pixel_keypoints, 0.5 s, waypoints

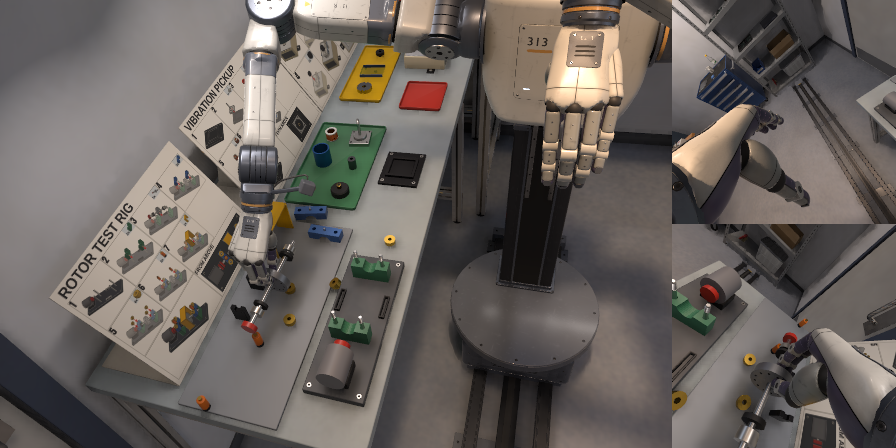R -133 99 1085, 15 68 72, -30 73 -62, 8, tips 17 34 124, 21 58 125, 7 56 125, -10 43 56, -22 42 51. L 270 -98 667, 16 67 73, 30 -73 61, 96, tips 15 12 123, 21 -106 124, 4 -106 125, -13 -107 122, -28 -104 102. Base. Camera 948, -16 -67 -73

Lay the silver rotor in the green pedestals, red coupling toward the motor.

R481496454493556454490567458t504537481i499480491m498484491r500500500l501499501 L734249500 B500500500
